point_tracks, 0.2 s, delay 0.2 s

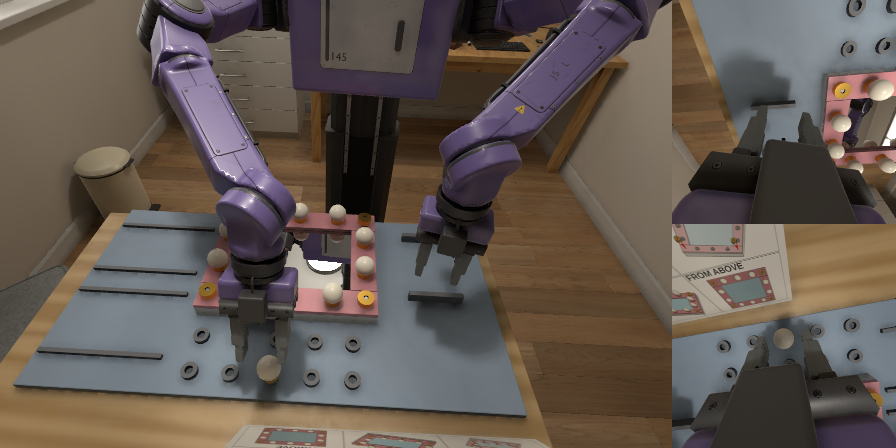R -104 177 502, -4 93 36, -100 -5 2, 47. L 162 73 565, -4 74 67, -95 -24 20, 45. Base. Camera 1398, 3 -72 -70
0: (258.4, 273.8, 0.459)
1: (284.9, 350.1, 0.501)
2: (237.7, 347.3, 0.503)
10: (457.6, 211.4, 0.484)
11: (416.5, 263.5, 0.571)
12: (457.6, 274.2, 0.558)
base: (0.000, 0.000, 0.000)

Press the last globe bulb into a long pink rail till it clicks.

0: (259.5, 281.8, 0.463)
1: (285.6, 357.6, 0.504)
2: (238.7, 354.8, 0.506)
10: (460.5, 216.5, 0.486)
11: (419.9, 265.7, 0.576)
12: (460.8, 276.2, 0.563)
